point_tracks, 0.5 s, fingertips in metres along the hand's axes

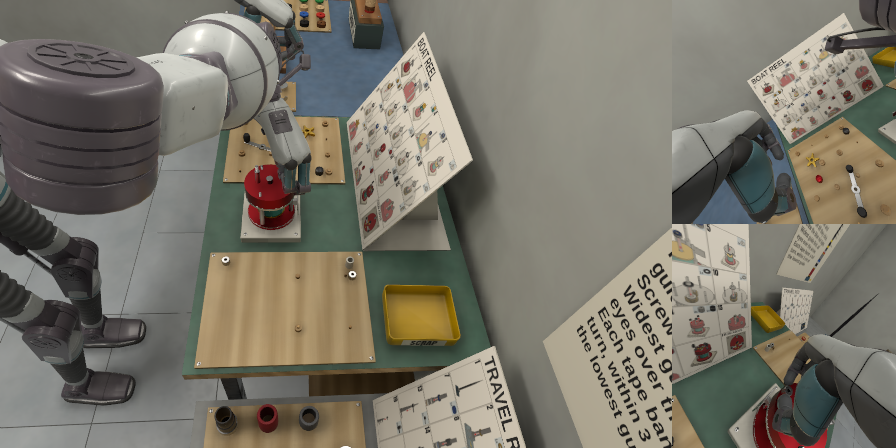R -92 -82 852, -8 62 78, 43 73 -53, 7, tips 24 38 133, 26 78 135, 9 54 92. L -145 -378 976, -8 62 78, -99 0 -11, 13, tips 24 -35 134, 26 -81 135, 9 -54 93. Base. Camera 728, 8 -62 -78
0: (288.9, 135.1, 0.758)
1: (286.7, 177.4, 0.859)
2: (291.8, 186.6, 0.845)
3 thumb: (0.024, 0.038, 0.133)
4 index: (0.026, 0.078, 0.135)
5 middle: (0.009, 0.054, 0.092)
10: (269.6, 4.3, 0.883)
11: (264.3, 57.7, 0.975)
12: (278.8, 58.2, 0.978)
13 thumb: (0.024, -0.035, 0.134)
14 index: (0.026, -0.081, 0.135)
15 middle: (0.009, -0.054, 0.093)
base: (0.000, 0.000, 0.000)

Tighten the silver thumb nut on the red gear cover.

0: (288.4, 136.1, 0.757)
1: (283.7, 179.8, 0.855)
2: (294.2, 186.2, 0.847)
10: (269.3, 4.6, 0.883)
11: (263.8, 57.9, 0.974)
12: (278.6, 58.5, 0.978)
13 thumb: (0.024, -0.034, 0.133)
14 index: (0.026, -0.082, 0.135)
15 middle: (0.009, -0.054, 0.092)
